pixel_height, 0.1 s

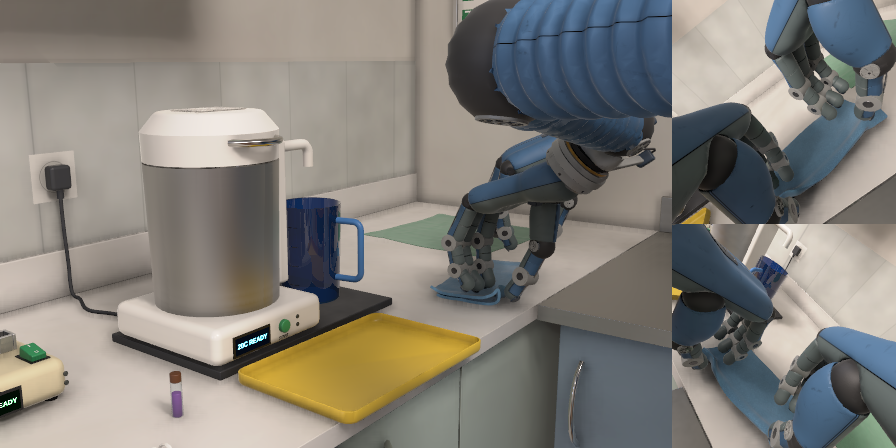R 328 298 1266, -8 99 5, -98 -9 15, 27, tips 27 48 198, 37 101 200, 7 102 200, -22 103 194. L 253 335 1130, -14 99 8, 73 15 -67, 26, tips 27 -48 198, 37 -100 199, 7 -102 199, -22 -103 193. Camera 371, 0 21 98, 100 1 0

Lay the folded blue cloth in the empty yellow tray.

R526237073499499501501t500499500i501501500m500499500r500500500 L498282031500500500496t499498499i500500500m500501499r500499500
